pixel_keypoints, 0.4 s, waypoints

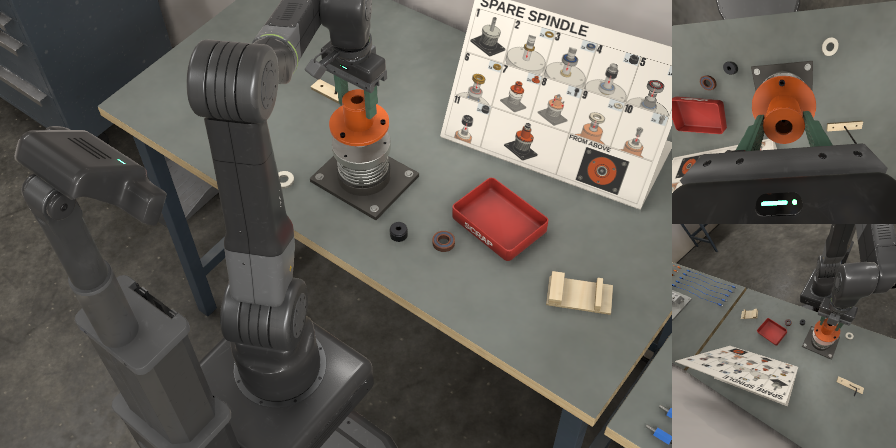R 39 -218 1626, 9 62 78, -76 -46 45, 54. Base. Camera 1349, -9 -62 -78

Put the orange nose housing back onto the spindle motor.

R515253506534338507508317504 B500500500
